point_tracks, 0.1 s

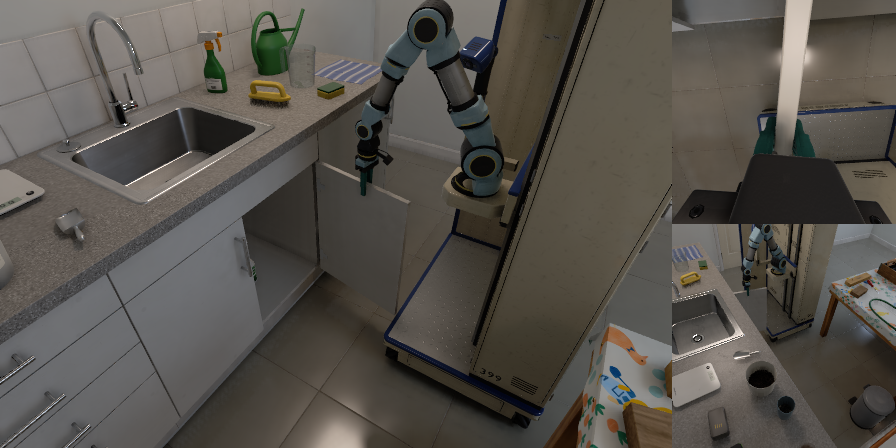R 107 -119 1453, 1 78 62, 67 -47 58, 18. Camera 1502, -1 -78 -62
0: (366.3, 160.1, 1.378)
1: (361.7, 191.8, 1.442)
2: (368.3, 187.4, 1.464)

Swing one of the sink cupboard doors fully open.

0: (366.3, 160.0, 1.378)
1: (360.2, 192.7, 1.437)
2: (369.6, 186.4, 1.468)
